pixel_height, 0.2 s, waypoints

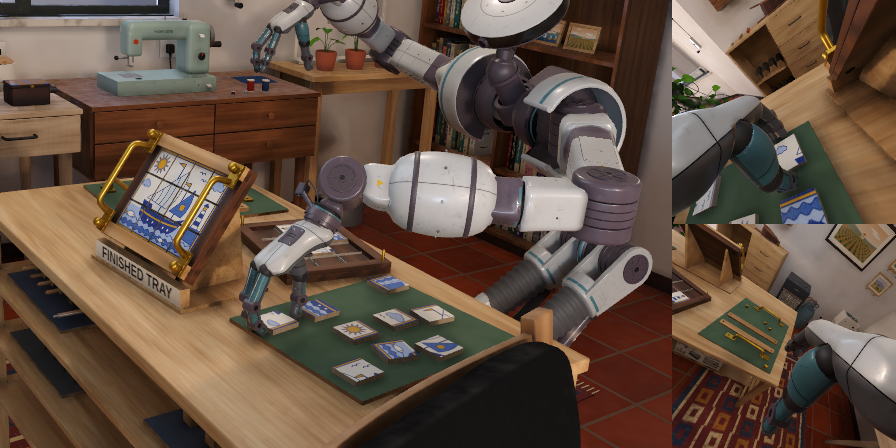R -102 400 2404, 0 100 0, -84 0 -55, 119, tips 21 -14 152, 30 130 154, 6 130 155. L -52 665 1442, 0 100 0, 72 0 70, 67, tips 21 -14 153, 30 -102 155, 6 -102 154. Base. Camera 693, 2 32 95, 100 -8 0

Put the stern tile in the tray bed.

R284064294t500500500i500500500 L275314028500500500499t500498500i500501500m500500500 B500500500
